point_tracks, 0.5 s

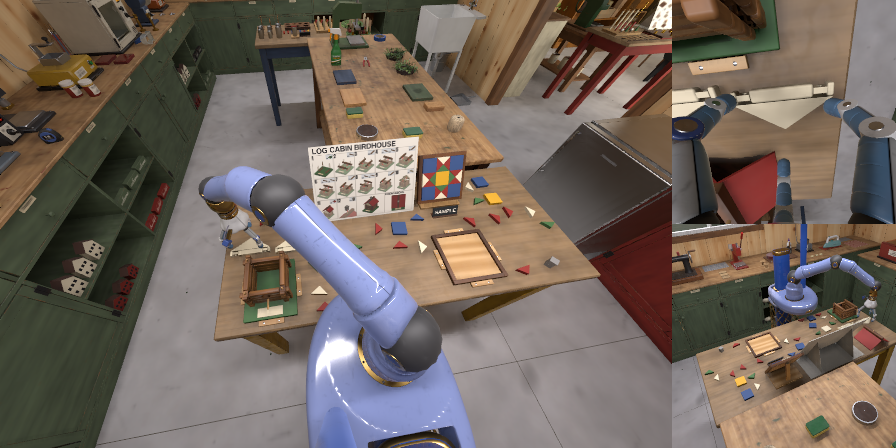R -332 51 824, 2 58 81, -89 -37 28, 107, tips 0 -67 147, 50 29 147, -52 30 147. Base. Head -8 55. Camera 770, 0 -57 -82
0: (231.9, 217.3, 0.726)
1: (258.4, 243.7, 0.806)
2: (231.8, 230.4, 0.842)
3: (0.000, -0.067, 0.147)
4: (0.050, 0.029, 0.147)
5: (-0.052, 0.030, 0.147)
base: (0.000, 0.000, 0.000)
head: (-0.140, 0.961)

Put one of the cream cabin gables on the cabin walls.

0: (232.5, 219.4, 0.722)
1: (245.1, 250.9, 0.791)
2: (244.5, 227.1, 0.849)
3: (0.000, -0.054, 0.147)
4: (0.041, 0.024, 0.147)
5: (-0.042, 0.024, 0.147)
head: (-0.141, 0.960)
